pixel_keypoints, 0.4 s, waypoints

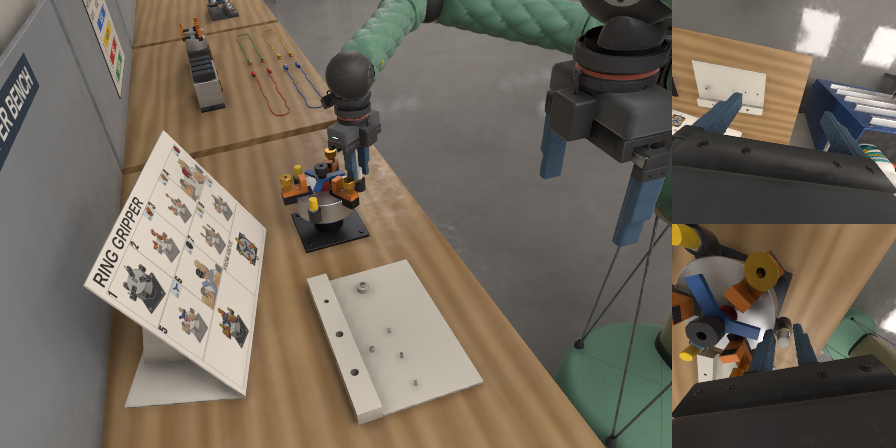R 46 -108 1071, 10 79 60, 65 -51 56, 26. L 246 -27 507, 10 79 61, 24 57 -79, 110. Camera 686, -10 -79 -61

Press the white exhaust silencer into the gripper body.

R516338496514425496528410496 L774283501
